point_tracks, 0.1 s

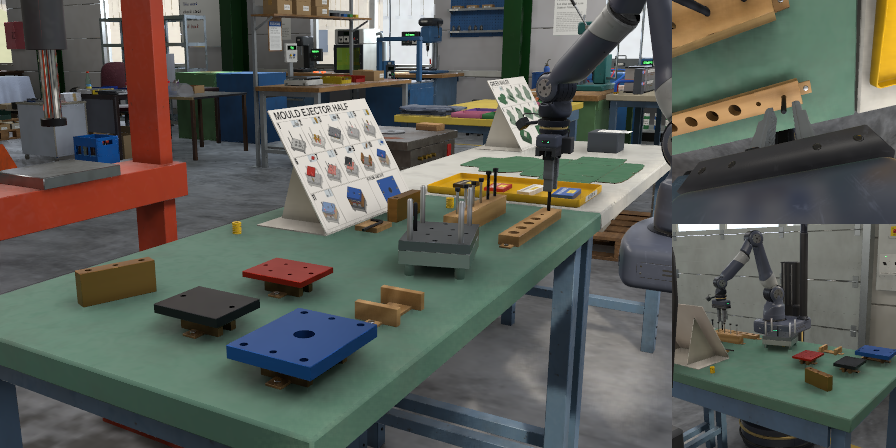R 496 -90 1719, 1 97 23, 52 -20 83, 26. Base. Camera 1252, -1 -97 -23
0: (552.4, 132.3, 1.691)
1: (546.5, 185.8, 1.700)
2: (552.0, 182.6, 1.737)
base: (0.000, 0.000, 0.000)

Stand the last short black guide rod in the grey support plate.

0: (552.0, 135.8, 1.693)
1: (546.1, 189.2, 1.702)
2: (551.6, 185.9, 1.740)
